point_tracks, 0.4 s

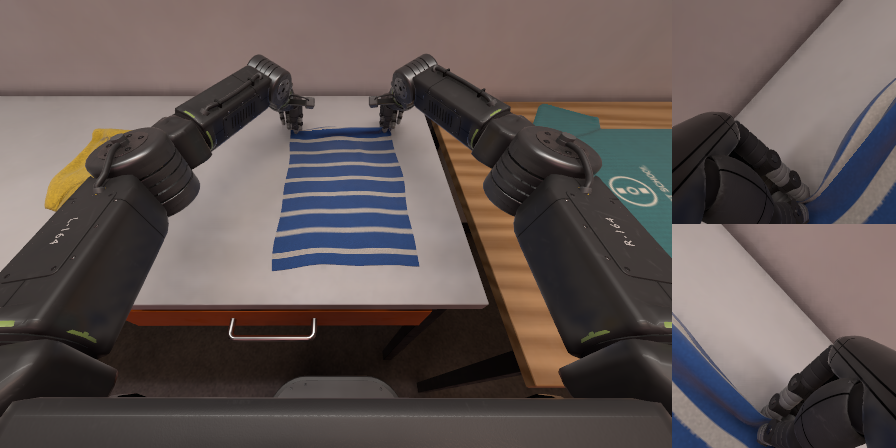R 132 -264 707, 0 54 84, -11 -84 54, 0, tips 14 31 106, 19 43 106, 4 42 106, -11 38 103, -23 40 92. L -105 -261 706, 1 54 84, -13 83 -54, 0, tips 12 -29 105, 20 -39 105, 4 -42 106, -10 -39 102, -23 -40 92. Base. Head 0 54. Camera 1272, 0 -58 -82
0: (391.9, 80.7, 0.606)
1: (384.6, 127.4, 0.702)
2: (383.0, 122.7, 0.713)
3: (0.014, 0.031, 0.106)
4: (0.019, 0.043, 0.106)
5: (0.004, 0.042, 0.106)
6: (-0.011, 0.038, 0.103)
7: (-0.023, 0.040, 0.092)
10: (289.4, 81.6, 0.606)
11: (295.4, 128.3, 0.701)
12: (296.9, 123.6, 0.712)
13: (0.012, -0.029, 0.105)
14: (0.020, -0.039, 0.105)
15: (0.004, -0.042, 0.106)
16: (-0.010, -0.039, 0.102)
17: (-0.023, -0.040, 0.092)
base: (0.000, 0.000, 0.000)
head: (0.002, 0.950)

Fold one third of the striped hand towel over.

0: (397.2, 74.7, 0.571)
1: (387.7, 122.3, 0.672)
2: (386.2, 116.9, 0.682)
3: (0.015, 0.052, 0.098)
4: (0.017, 0.032, 0.102)
5: (0.004, 0.037, 0.103)
10: (286.1, 75.9, 0.569)
11: (293.8, 123.3, 0.671)
12: (295.4, 117.8, 0.681)
13: (0.014, -0.048, 0.098)
14: (0.017, -0.031, 0.100)
15: (0.004, -0.035, 0.103)
